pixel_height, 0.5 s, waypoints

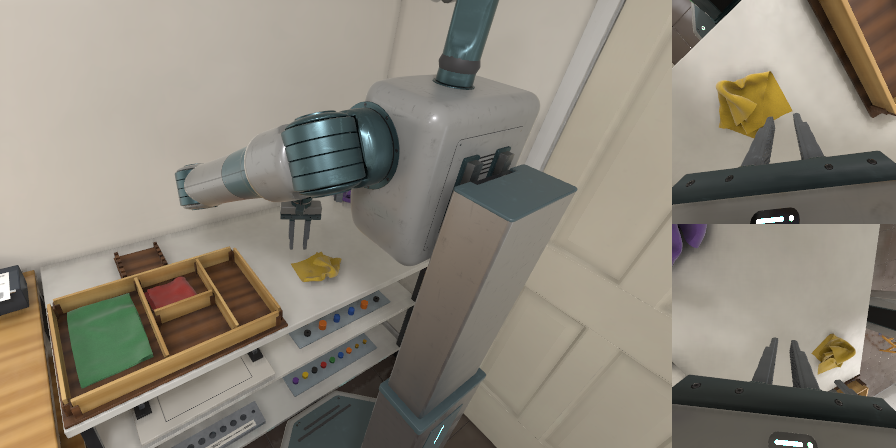R 98 734 1269, -1 93 -37, 21 -36 -91, 22. L -35 772 995, 0 100 -1, -99 0 -16, 34. Base. Camera 855, 7 56 83, 99 -12 0

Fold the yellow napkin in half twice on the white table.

R337198121500500500500 L291243077501509501500 B500500500
